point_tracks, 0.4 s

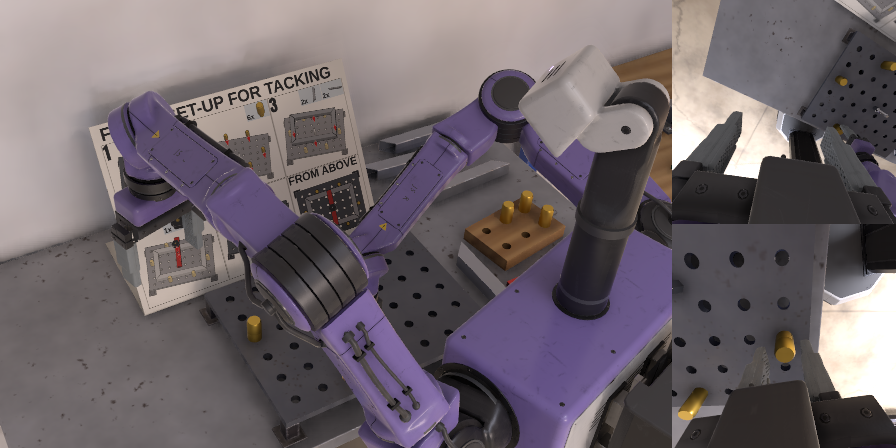R 24 212 1455, -3 75 67, 62 54 -57, 38. L -234 43 1220, -3 75 67, 69 -46 55, 94. Base. Camera 1226, 3 -75 -66
0: (353.2, 303.1, 1.375)
1: (338.6, 343.1, 1.472)
2: (361.4, 365.5, 1.438)
10: (153.2, 185.9, 1.140)
11: (195.2, 234.8, 1.251)
12: (127.7, 275.4, 1.189)
base: (0.000, 0.000, 0.000)

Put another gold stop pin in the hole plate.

0: (382.7, 256.4, 1.386)
1: (366.4, 299.2, 1.483)
2: (389.8, 320.4, 1.449)
10: (153.4, 185.8, 1.140)
11: (195.3, 234.6, 1.252)
12: (127.8, 275.2, 1.189)
